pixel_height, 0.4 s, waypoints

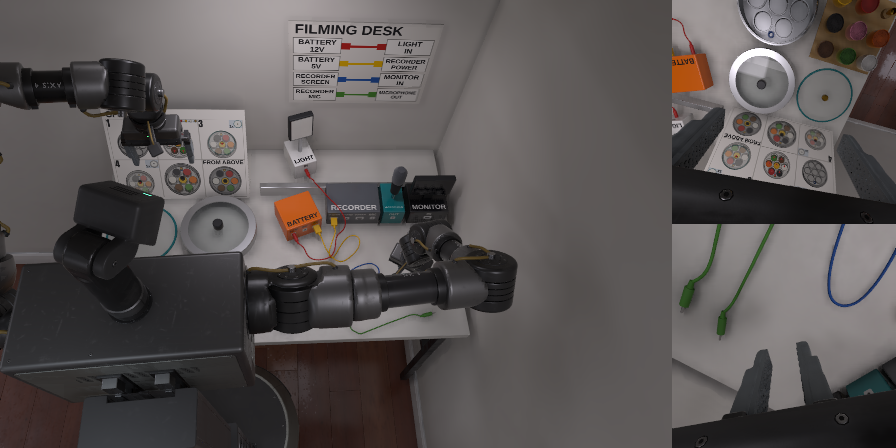R 306 1269 582, 10 98 17, -88 0 48, 26. L -324 906 673, 0 100 0, -99 0 -11, 110. Base. Camera 1381, 7 87 50, 100 -8 0

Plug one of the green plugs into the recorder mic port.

R427289054501556500500 L163157474 B500500500
